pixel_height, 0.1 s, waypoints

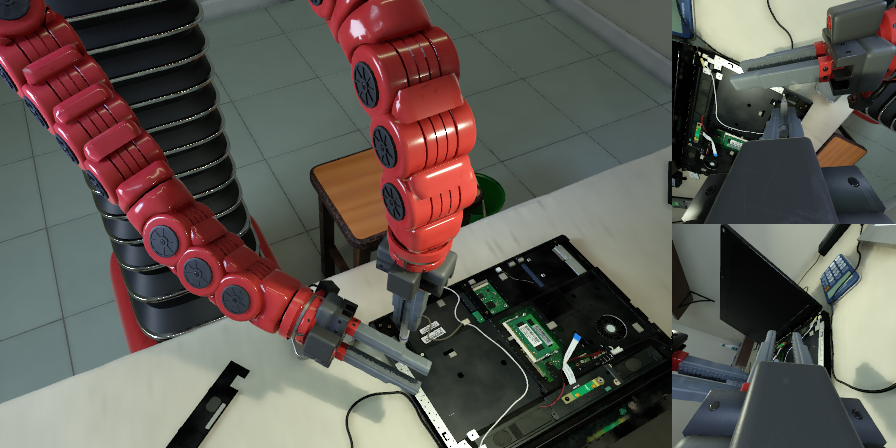R 91 651 327, 88 16 -44, -31 91 -29, 24. L 86 639 400, 0 100 0, -86 0 52, 10. Camera 763, -1 75 66, 100 1 0

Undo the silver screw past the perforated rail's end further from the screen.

R415374111500500500500 L405319119500497499490
